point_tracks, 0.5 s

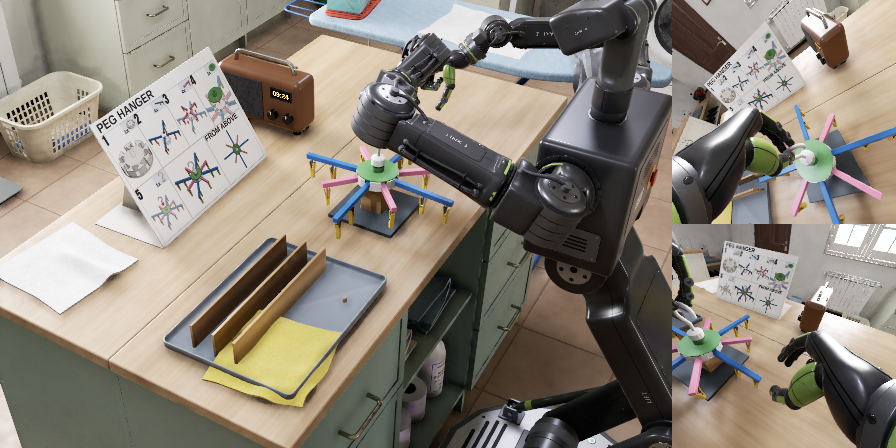R 216 -286 2036, -26 95 17, -93 -29 23, 38, tips 15 20 124, 24 73 125, 7 74 125, -9 40 66, -21 39 60. L 92 -208 1849, -1 80 60, 92 24 -31, 3, tips 16 -36 124, 24 -55 126, 6 -54 125, -10 -42 56, -22 -41 51. Base. Camera 1162, 0 -80 -60
0: (441.2, 50.8, 2.015)
1: (439.0, 104.4, 2.029)
2: (415.3, 98.0, 2.042)
3: (0.015, 0.020, 0.124)
4: (0.024, 0.073, 0.125)
5: (0.007, 0.074, 0.125)
6: (-0.009, 0.040, 0.066)
7: (-0.021, 0.039, 0.060)
10: (380.4, 74.6, 1.777)
11: (383.3, 126.6, 1.845)
12: (373.1, 124.4, 1.853)
13: (0.016, -0.036, 0.124)
14: (0.024, -0.055, 0.126)
15: (0.006, -0.054, 0.125)
16: (-0.010, -0.042, 0.056)
17: (-0.022, -0.041, 0.051)
base: (0.000, 0.000, 0.000)

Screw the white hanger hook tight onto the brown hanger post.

0: (441.3, 50.6, 2.016)
1: (439.2, 104.2, 2.029)
2: (415.3, 97.8, 2.043)
6: (-0.009, 0.041, 0.066)
7: (-0.021, 0.039, 0.059)
10: (380.4, 75.8, 1.778)
11: (380.9, 128.7, 1.843)
12: (376.1, 124.5, 1.857)
13: (0.016, -0.044, 0.122)
14: (0.023, -0.049, 0.124)
15: (0.006, -0.050, 0.123)
17: (-0.021, -0.041, 0.052)
